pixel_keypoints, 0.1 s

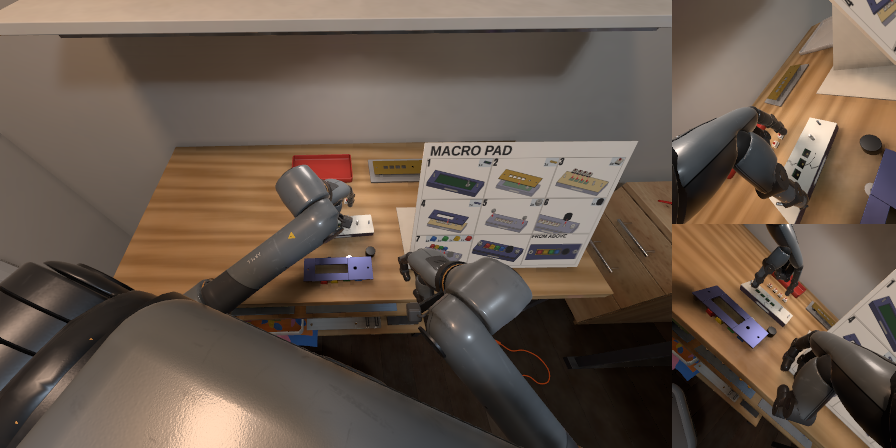R 161 131 541, 1 63 78, -16 -77 62, 9, tips 17 28 108, 26 64 109, 6 44 75, -13 41 66. L 4 -23 655, 0 54 84, -47 74 -48, 59, tips 17 6 123, 28 -96 125, 6 -44 75, -13 -40 66. Head 22 56. Camera 596, 0 -56 -83

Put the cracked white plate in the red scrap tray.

R591546500577599504573584496t500500500i500500500m500500500r500500500 L499438501491500506508471496t500495500i499505500m500500500r500500500
